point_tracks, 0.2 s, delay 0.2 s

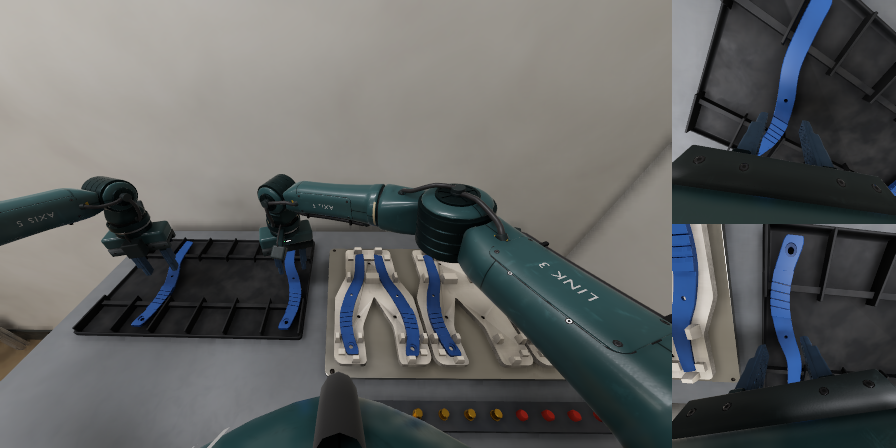R -110 105 561, 0 78 62, -96 18 -22, 45. L -435 107 557, -1 79 61, 96 -16 23, 45. Base. Camera 1365, 0 -79 -62
0: (284.3, 228.1, 0.486)
1: (304.0, 262.1, 0.568)
2: (278.0, 267.9, 0.553)
10: (134.5, 228.7, 0.484)
11: (174.9, 263.5, 0.565)
12: (145.1, 268.9, 0.550)
base: (0.000, 0.000, 0.000)

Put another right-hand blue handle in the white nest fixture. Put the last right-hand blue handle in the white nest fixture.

0: (286.1, 243.1, 0.508)
1: (304.9, 273.6, 0.591)
2: (279.9, 279.5, 0.576)
10: (145.5, 239.4, 0.516)
11: (182.3, 270.8, 0.597)
12: (154.3, 276.2, 0.582)
